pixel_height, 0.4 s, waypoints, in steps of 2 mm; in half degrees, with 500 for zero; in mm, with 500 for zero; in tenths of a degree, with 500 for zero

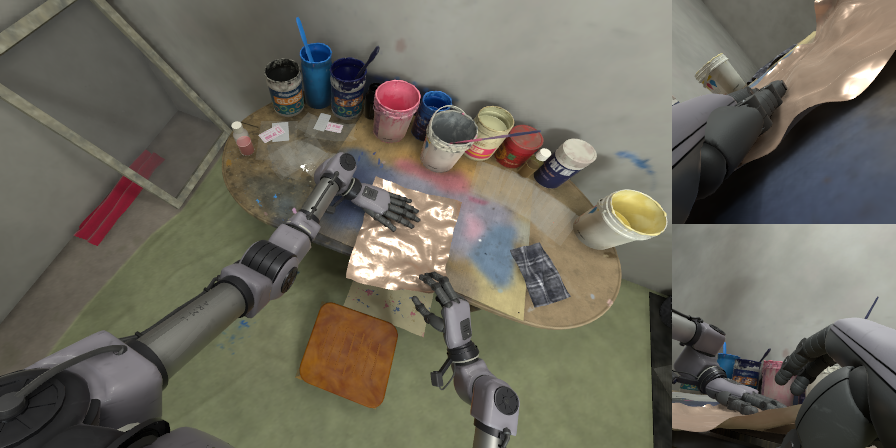R 206 657 132, -50 44 75, 19 -79 58, 56, tips 15 13 124, 24 83 125, 5 84 125, -11 40 66, -27 37 60. L 140 742 356, 36 92 -12, -87 38 32, 31, tips 56 -104 74, 30 -145 95, 5 -155 100, -20 -146 96, -45 -123 84. Base. Camera 1197, 0 91 42, 100 0 0

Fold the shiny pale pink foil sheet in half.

R420290270500500500488t500505500i500492500m500492500r500500500l500500500 L380222225500500503484t500500500i499505506m500506506r500504504l500499500 B500500500
